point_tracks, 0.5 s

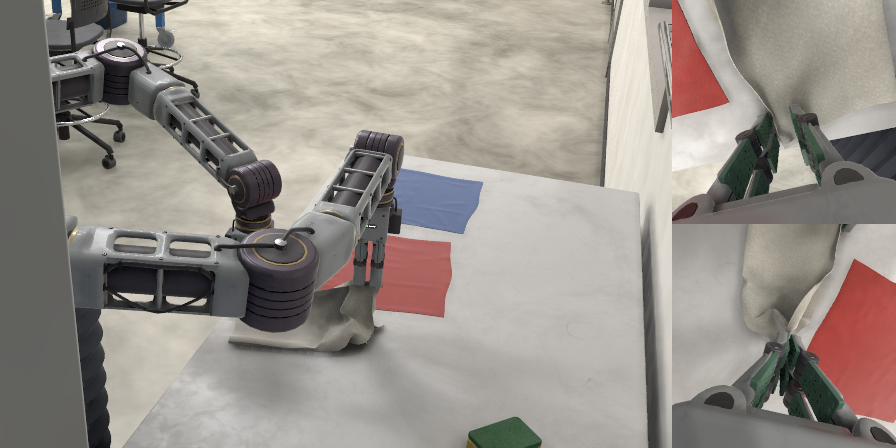R 56 90 1538, -6 89 45, 11 -44 89, 2. L -156 134 1618, -6 88 46, -23 44 -87, 26. Camera 889, 5 -89 -46
0: (372.1, 213.3, 1.484)
1: (366.4, 277.2, 1.528)
2: (367.3, 271.0, 1.548)
10: (252.1, 238.5, 1.563)
11: (247.3, 301.4, 1.598)
12: (255.0, 288.8, 1.638)

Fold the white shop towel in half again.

0: (372.0, 213.3, 1.484)
1: (366.3, 277.1, 1.528)
2: (367.3, 271.0, 1.548)
10: (252.7, 236.9, 1.568)
11: (249.0, 297.9, 1.609)
12: (254.6, 288.8, 1.638)
